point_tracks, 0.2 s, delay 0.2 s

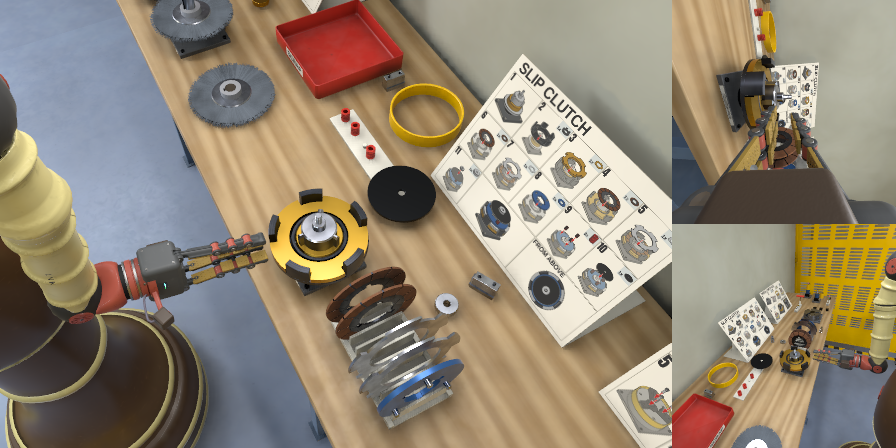R -138 38 959, 92 -25 31, 11 -57 -81, 22. Base. Camera 962, 0 -54 -84
0: (179.5, 265.6, 0.922)
1: (251.9, 252.6, 0.976)
2: (251.8, 239.0, 0.942)
base: (0.000, 0.000, 0.000)

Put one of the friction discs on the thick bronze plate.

0: (176.7, 241.0, 0.882)
1: (252.5, 243.1, 0.941)
2: (256.3, 225.5, 0.901)
